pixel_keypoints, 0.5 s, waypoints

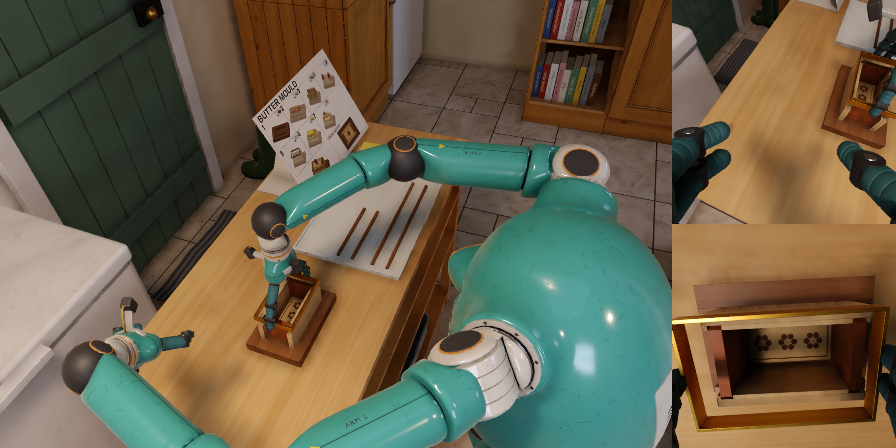R -108 161 1185, 8 71 70, 39 -67 63, 126, tips 0 -80 142, 12 77 145, -12 77 144. L -318 202 977, 10 1 100, 100 0 -10, 81, tips 0 49 145, 12 -49 147, -12 -49 147. Base. Camera 1855, -7 -72 -69

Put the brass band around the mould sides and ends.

R444552506437641508465571504t500513505i500489504m500492503 L294685500353664500298663500t500500500i500500500m500501500 B500500500
